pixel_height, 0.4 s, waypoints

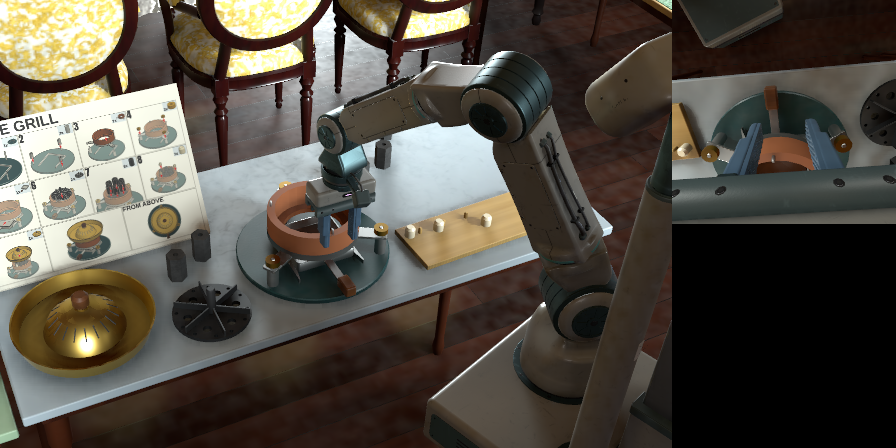R 38 1101 1315, 0 100 0, -90 0 -44, 44. Base. Camera 1259, 2 63 77, 100 -3 0

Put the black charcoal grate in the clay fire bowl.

R337234156500500500500 B584500499
